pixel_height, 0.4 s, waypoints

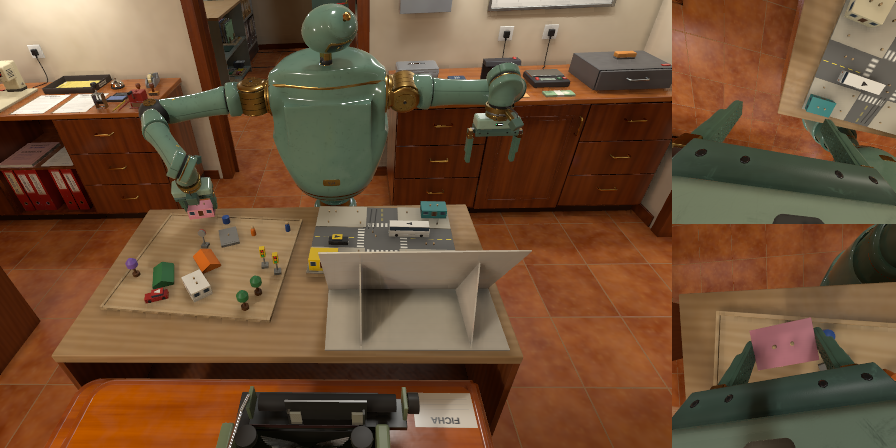R -463 733 1079, -8 91 40, 99 1 16, 77. L 405 569 1032, 0 100 0, -100 0 2, 110. Base. Camera 812, -3 61 79, 100 4 0

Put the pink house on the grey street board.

R251199088501511500490 L488156243 B500500500
